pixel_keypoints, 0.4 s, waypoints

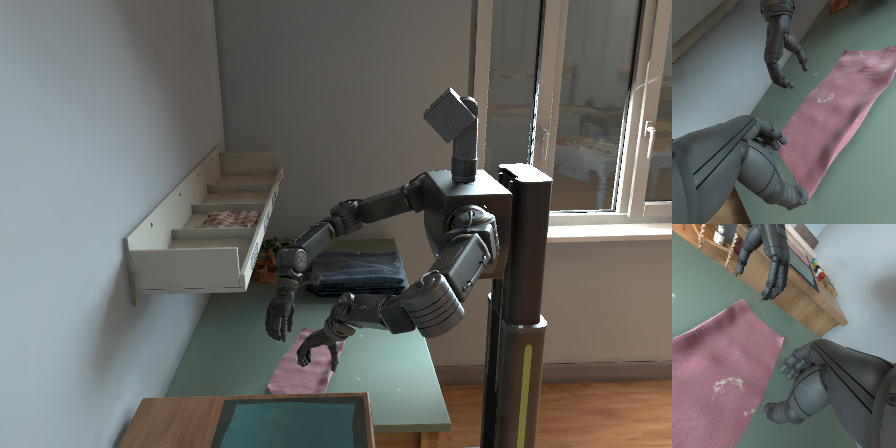R -139 301 1639, 2 95 31, -30 30 -91, 41, tips 12 12 105, 18 67 106, 3 66 105, -10 66 103, -24 68 92. L -39 346 1473, 0 95 32, 88 15 -45, 61, tips 12 -3 104, 18 -76 105, 3 -76 105, -11 -76 102, -23 -77 91. Base. Camera 867, -2 -95 -31

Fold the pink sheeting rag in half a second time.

R453581551459630552451646550t500500500i500500500m500500500r500500500l500500500 L485637502497708502473694503t500499500i500501500m500500500r500500500l500500500 B500499500
